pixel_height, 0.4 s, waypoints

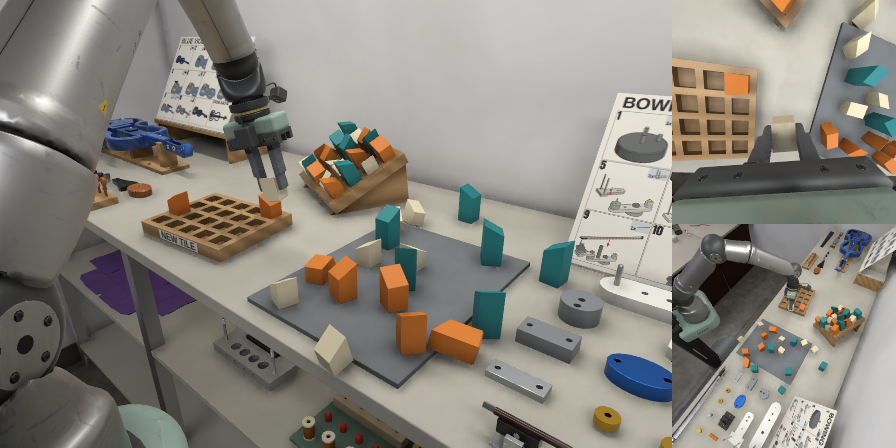R -126 277 813, 20 98 -6, 89 -21 -42, 31. Base. Camera 406, -2 41 91, 100 4 0

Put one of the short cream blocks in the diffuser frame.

R202179117509523521490 B500500500
